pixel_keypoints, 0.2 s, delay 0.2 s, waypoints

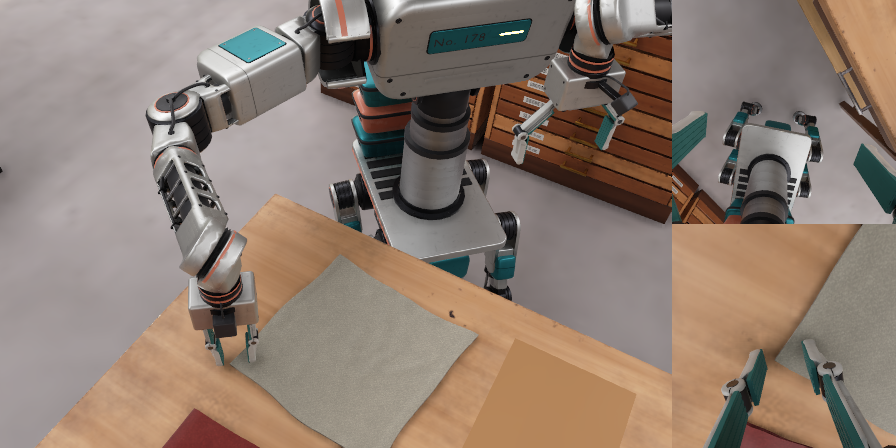R -169 214 1124, 0 66 75, 99 -10 9, 40. L 383 -123 1157, 0 67 74, -97 17 -16, 144. Camera 1009, 0 -67 -74

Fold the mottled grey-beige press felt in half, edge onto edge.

R391638505381701504417694504 L739308500
